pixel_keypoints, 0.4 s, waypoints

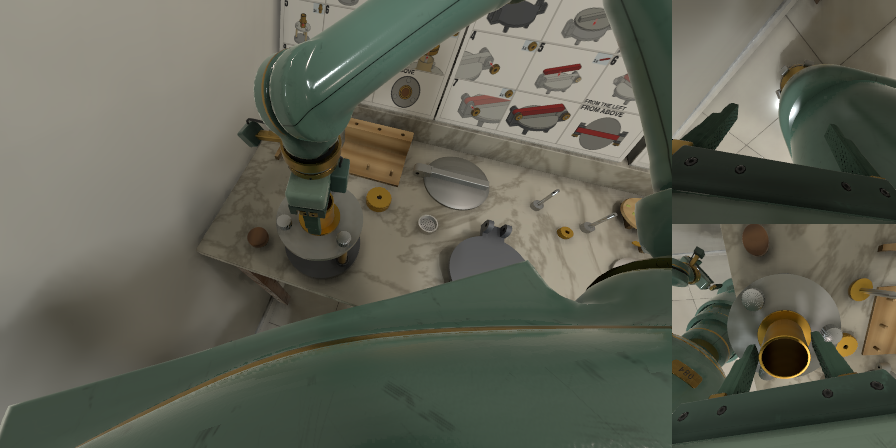R -28 -27 423, 0 44 90, 16 -89 43, 66. L -240 453 761, 0 44 90, 97 -23 11, 110. Base. Head -15 64. Camera 1351, 0 -44 -90

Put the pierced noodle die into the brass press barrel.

R483364383482490410493420418 L406730500 B500500500 E500500
